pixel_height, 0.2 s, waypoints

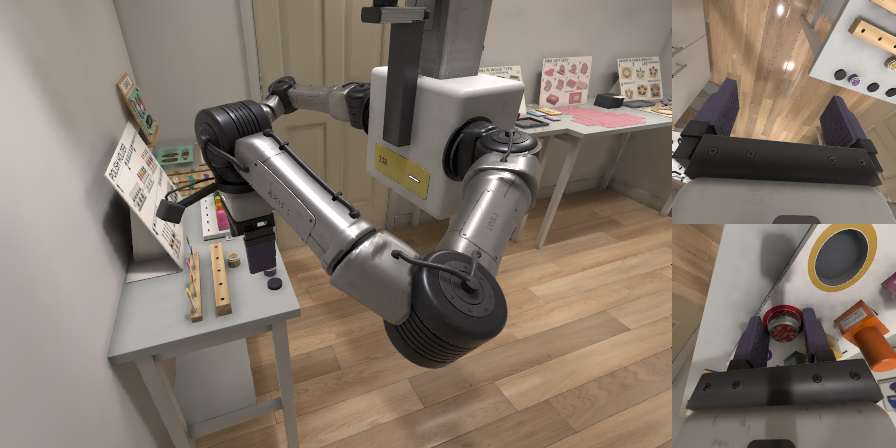R -320 569 1013, -1 100 0, -43 0 -90, 41. L -129 316 443, 0 100 0, -47 0 88, 94. Base. Camera 601, 0 53 85, 100 0 0

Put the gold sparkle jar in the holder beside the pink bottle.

R233192090500501499509 L251243285 B500500500
